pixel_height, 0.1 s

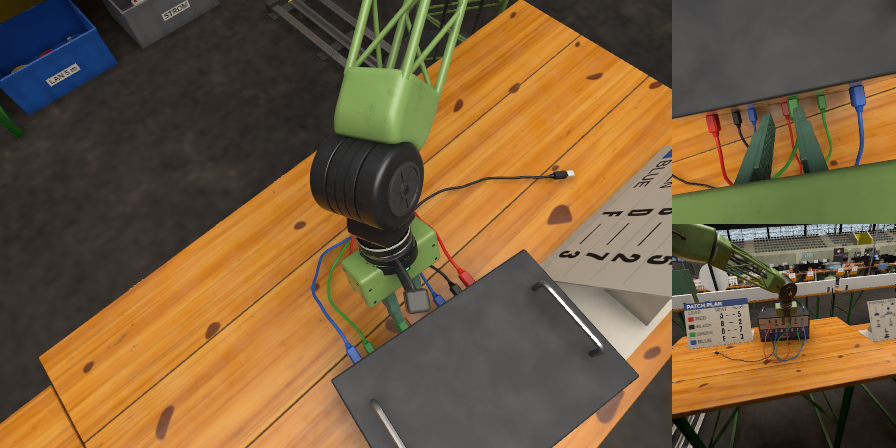R 74 587 136, 24 90 -35, -82 0 -57, 25. Base. Camera 726, -4 91 42, 100 4 0

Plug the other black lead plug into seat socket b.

R428284149500488500500 B500500500
